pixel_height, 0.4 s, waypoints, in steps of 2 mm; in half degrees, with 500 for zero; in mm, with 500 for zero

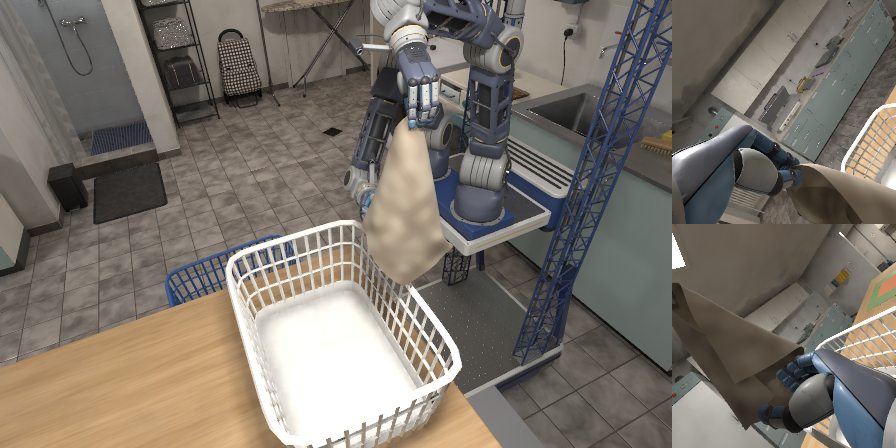R 89 570 738, 73 -17 -66, -67 0 -74, 37, tips 13 15 104, 18 64 105, 3 64 105, -10 65 102. L 112 316 661, 4 97 -25, -19 26 95, 0, tips 12 -30 105, 18 -41 105, 3 -40 106, -10 -38 103. Camera 1825, -4 63 78, 100 6 0

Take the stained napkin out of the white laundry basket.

R407215631498497498500t500500500i500500500m500499500r500501500 L413119754t501487496i499506498m501505497r500500500
